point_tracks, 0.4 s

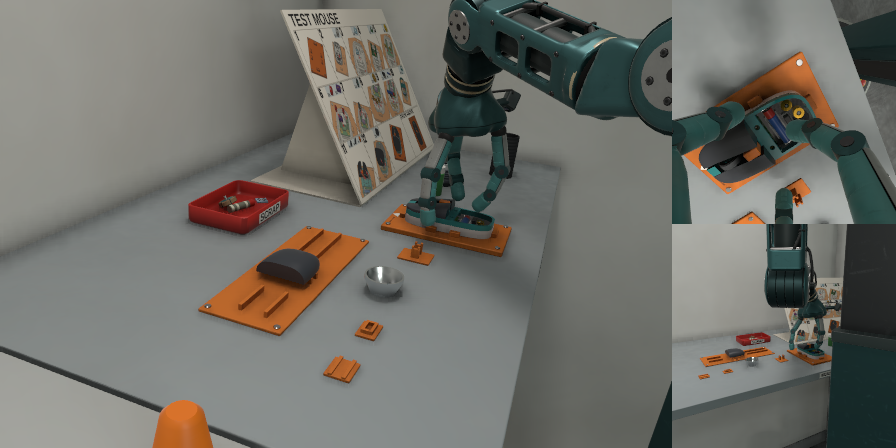R 180 -32 800, 10 95 31, 13 29 -95, 74, tips 0 -46 152, 10 6 153, -68 39 153. Base. Camera 307, 8 -92 -38
0: (465.6, 109.7, 0.763)
1: (457.2, 190.7, 0.844)
2: (481.1, 208.4, 0.755)
3: (0.000, -0.046, 0.152)
4: (0.010, 0.006, 0.153)
5: (-0.068, 0.039, 0.153)
base: (0.000, 0.000, 0.000)

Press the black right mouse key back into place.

0: (464.5, 117.9, 0.766)
1: (456.9, 197.9, 0.847)
2: (480.5, 216.2, 0.758)
5: (-0.068, 0.040, 0.153)
